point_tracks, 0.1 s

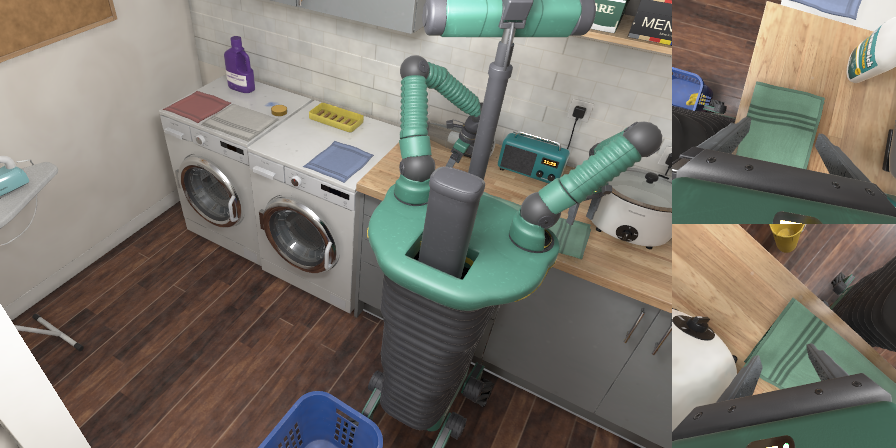R 865 -21 1850, 1 80 60, -93 23 -28, 76. L 446 -222 2018, -23 64 73, 53 -55 65, 110. Base. Camera 2205, 1 -75 -66
0: (588.9, 188.7, 1.777)
1: (590.2, 214.0, 1.863)
2: (568.3, 220.1, 1.836)
10: (463.1, 142.3, 1.930)
11: (456.6, 157.7, 2.060)
12: (443.7, 173.9, 1.976)
base: (0.000, 0.000, 0.000)

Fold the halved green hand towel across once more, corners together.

0: (590.3, 191.3, 1.780)
1: (592.1, 217.7, 1.862)
2: (567.6, 220.9, 1.846)
10: (463.0, 142.3, 1.930)
11: (456.6, 157.7, 2.060)
12: (443.7, 173.9, 1.976)
